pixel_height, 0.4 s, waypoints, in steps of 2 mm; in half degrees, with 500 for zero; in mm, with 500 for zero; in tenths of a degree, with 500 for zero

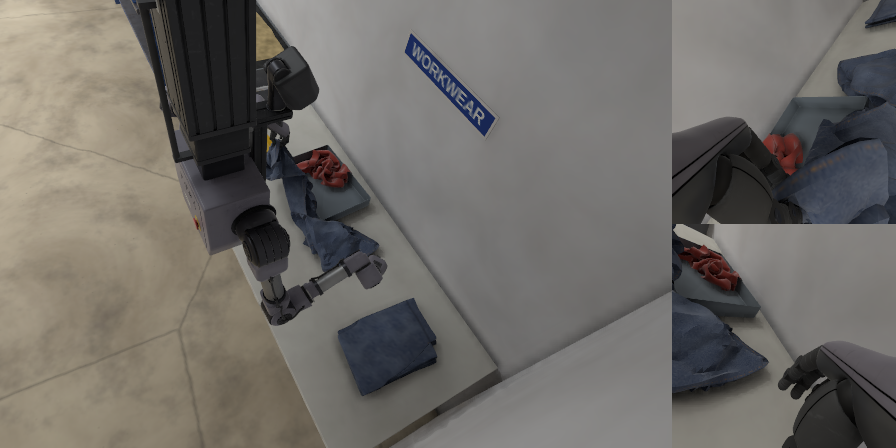R 349 1413 772, 4 100 8, 44 -9 89, 73, tips 15 3 124, 24 91 126, 5 91 126, -15 91 122, -36 86 110. L -41 1355 1343, 0 100 0, -100 0 1, 3, tips 14 -31 125, 20 -48 125, 5 -49 126, -11 -47 122, -28 -48 109. Base. Camera 2415, 13 81 57, 99 -16 0

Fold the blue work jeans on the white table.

R367272501501500500501t500500500i500500500m500500500r500500500l499504498 L279145531500500500497t506460481i498520490m500513493r500505497l500499500 B500500500
